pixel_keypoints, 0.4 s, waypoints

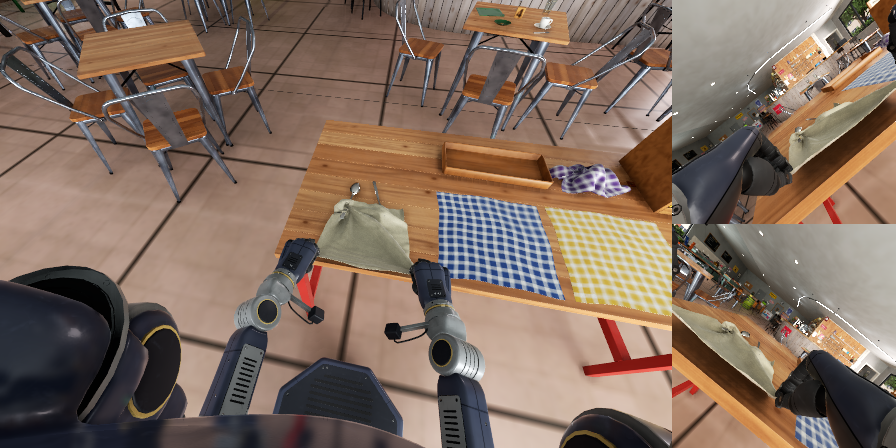R 199 125 641, 2 4 100, 2 -100 4, 0, tips 12 42 126, 17 50 125, 3 51 127, -12 44 120, -28 49 109. L -56 83 671, 20 7 98, -31 95 -1, 0, tips 12 -42 125, 18 -52 126, 3 -50 126, -12 -48 120, -27 -49 109. Base. Head 12 54. Camera 661, 0 -58 -81

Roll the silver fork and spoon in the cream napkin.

R587611535572597529572586528t504526490i502486494m501490495r500501500l500501500 L461573533476569527479559527t506477491i502515494m501507496r500501500l500499500 B500500500 E499500
